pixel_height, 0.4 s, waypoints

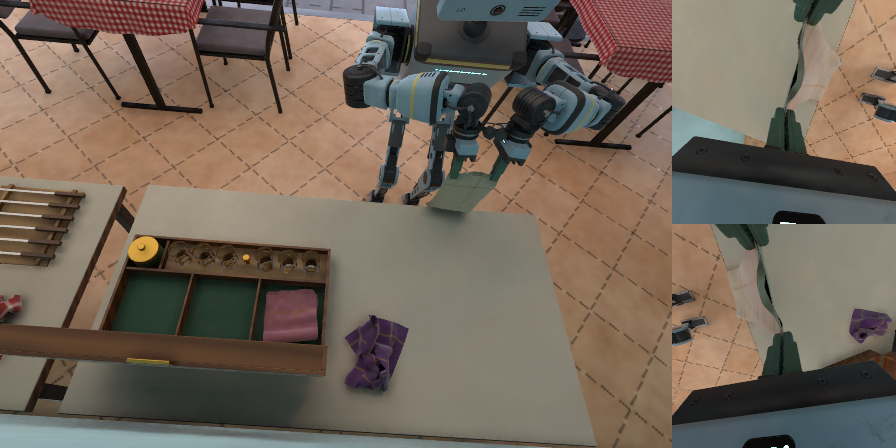R 377 760 615, 5 96 -29, -5 -29 -96, 2. L 492 759 612, -8 96 -28, 5 29 96, 2. Base. Camera 1022, 5 86 50, 100 -6 0

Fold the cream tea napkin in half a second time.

R451185238501500500498 L491188238501500500503
